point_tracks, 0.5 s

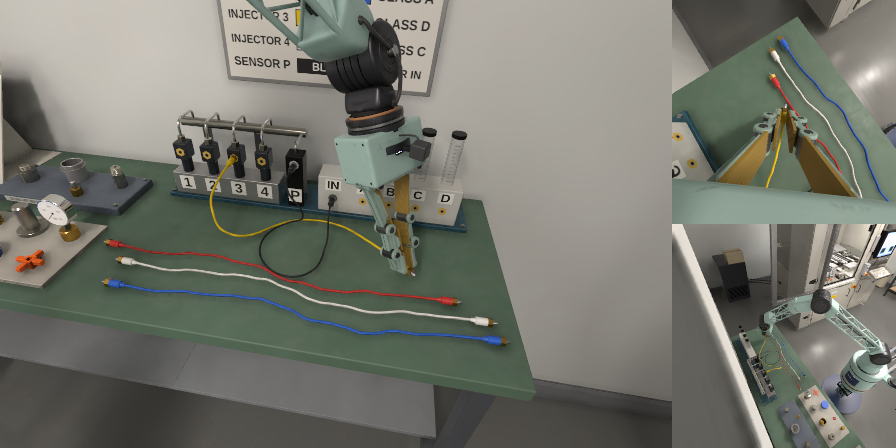R 121 61 645, 24 88 40, -77 43 -48, 12. Base. Camera 508, 3 -79 -61
0: (389.2, 196.4, 0.597)
1: (406.9, 252.3, 0.653)
2: (395.1, 260.5, 0.637)
base: (0.000, 0.000, 0.000)

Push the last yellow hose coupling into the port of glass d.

0: (395.6, 185.1, 0.580)
1: (412.1, 239.1, 0.646)
2: (408.5, 245.9, 0.632)
